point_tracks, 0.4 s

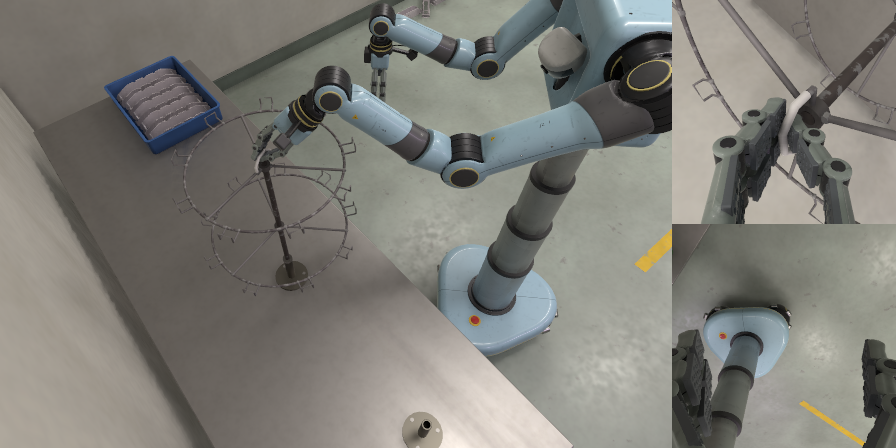R 135 -422 1461, 4 57 82, 12 -82 56, 104. L -161 -148 1003, -67 43 60, 67 69 25, 0. Camera 1268, -4 -57 -82
0: (379.6, 54.4, 1.362)
1: (376.7, 101.0, 1.426)
2: (379.6, 74.8, 1.495)
10: (294.3, 122.3, 0.931)
11: (262.9, 157.3, 1.005)
12: (256.2, 150.5, 1.000)

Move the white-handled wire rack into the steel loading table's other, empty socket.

0: (379.8, 54.2, 1.362)
1: (376.9, 100.9, 1.426)
2: (379.8, 74.7, 1.495)
10: (293.8, 117.2, 0.919)
11: (262.0, 152.8, 0.994)
12: (255.1, 145.8, 0.988)
